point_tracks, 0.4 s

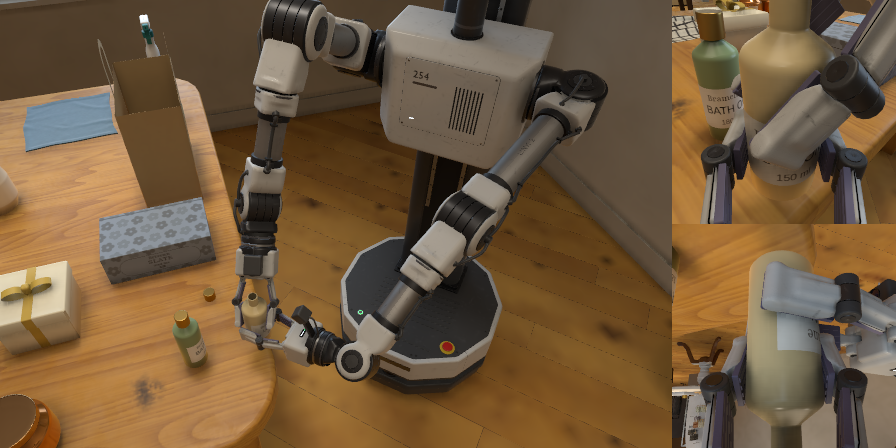R -152 180 949, -5 100 7, 100 6 -5, 45. L -157 193 980, -90 -23 36, 42 -64 64, 44. Camera 919, 1 -71 -71
0: (256.7, 255.2, 0.942)
1: (236.9, 317.4, 0.951)
2: (271.1, 319.7, 0.948)
10: (308.5, 342.2, 0.936)
11: (262.4, 310.0, 1.000)
12: (245.0, 335.5, 0.959)

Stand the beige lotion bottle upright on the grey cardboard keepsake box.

0: (256.7, 255.1, 0.942)
1: (239.5, 317.5, 0.951)
2: (268.6, 319.4, 0.948)
10: (308.7, 342.4, 0.936)
11: (267.3, 303.4, 1.012)
12: (240.0, 343.2, 0.948)
